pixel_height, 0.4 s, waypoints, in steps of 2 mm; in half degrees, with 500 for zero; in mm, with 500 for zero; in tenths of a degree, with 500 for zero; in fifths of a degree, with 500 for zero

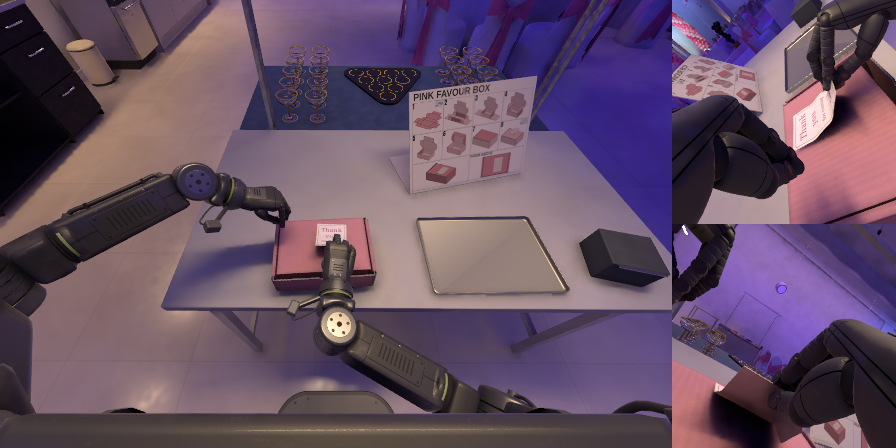R -12 515 324, -7 64 76, 15 -75 64, 0, tips 12 36 103, 18 43 106, 4 44 105, -10 35 100, -23 40 91. L -128 489 372, 20 98 5, -94 20 -26, 0, tips 12 -41 102, 18 -40 105, 4 -41 105, -10 -42 102, -23 -44 92. Base. Head 0 53. Camera 1415, 0 80 60, 100 0 0

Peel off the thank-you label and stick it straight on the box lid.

R330245450500496500500t508526486i498482492m500487493r500500500l500500500 L280222463500500500500t506477485i498516491m500508496r500499500l500500500 B500499500 E503498
